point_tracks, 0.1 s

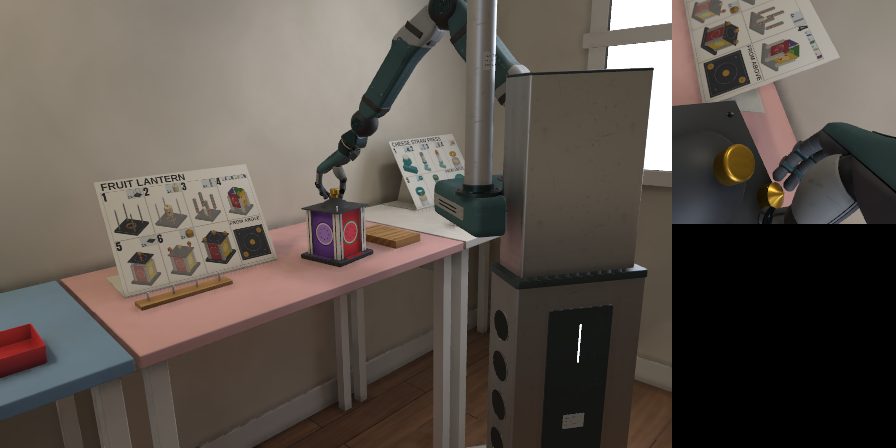R -9 -87 1479, 12 90 43, -93 -5 37, 29, tips 15 25 124, 21 69 125, 4 69 125. Base. Camera 437, -4 -97 -24
0: (326.9, 154.4, 1.428)
1: (339.9, 193.6, 1.470)
2: (324.4, 193.1, 1.488)
3: (0.015, 0.025, 0.124)
4: (0.021, 0.069, 0.125)
5: (0.004, 0.069, 0.125)
base: (0.000, 0.000, 0.000)

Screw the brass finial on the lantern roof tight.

0: (326.6, 155.3, 1.422)
1: (339.9, 193.8, 1.470)
2: (324.1, 193.5, 1.486)
3: (0.015, 0.024, 0.124)
4: (0.022, 0.070, 0.126)
